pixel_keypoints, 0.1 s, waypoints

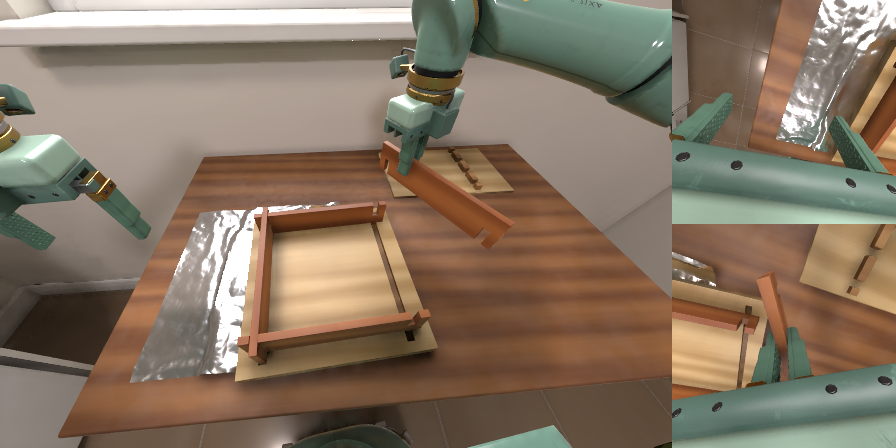R 131 -106 408, 0 63 77, 82 -44 36, 10. L -318 12 290, 0 64 77, 99 -11 9, 110. Base. Head -10 50. Camera 376, 0 -64 -77

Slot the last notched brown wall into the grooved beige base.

R586319439561429460570426443 L142389496307503496200522499 B500500500 E501500
